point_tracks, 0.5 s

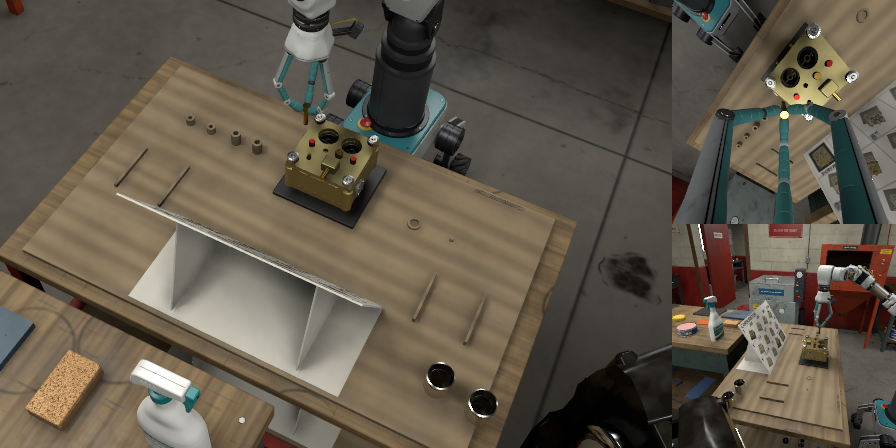R -55 -220 1418, -7 55 83, -25 80 -55, 11, tips 0 -12 199, 11 6 200, -10 6 199. Base. Camera 1250, 7 -56 -83
0: (307.9, 56.9, 1.319)
1: (307.7, 98.5, 1.427)
2: (303.2, 110.3, 1.410)
3: (0.000, -0.012, 0.199)
4: (0.011, 0.006, 0.200)
5: (-0.010, 0.006, 0.199)
base: (0.000, 0.000, 0.000)

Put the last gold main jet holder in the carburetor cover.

0: (328.4, 78.9, 1.311)
1: (326.0, 121.5, 1.416)
2: (323.1, 129.3, 1.405)
3: (0.000, -0.006, 0.197)
4: (0.003, 0.001, 0.196)
5: (-0.003, 0.003, 0.197)
